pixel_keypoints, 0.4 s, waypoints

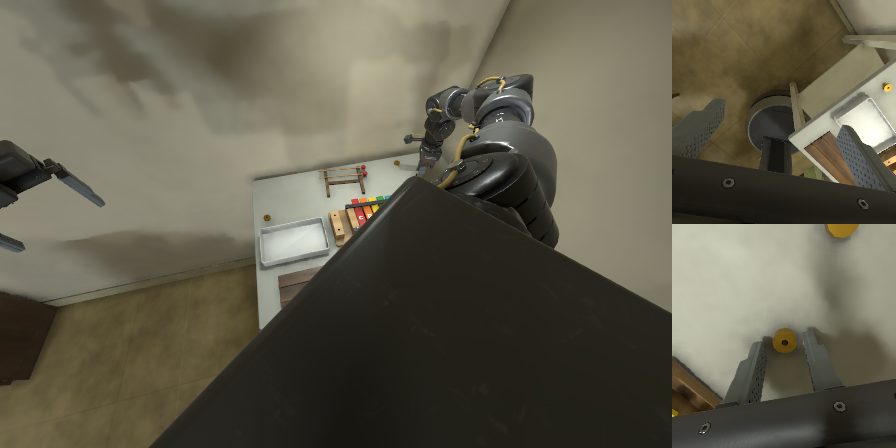R 342 -212 916, 0 54 84, 18 -83 53, 36. L -473 -6 379, 0 54 84, 66 -63 41, 110. Base. Head -49 57. Camera 689, 0 -54 -84

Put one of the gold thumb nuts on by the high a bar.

R591390517581433516581418515 L131414501 B500500500 E501500
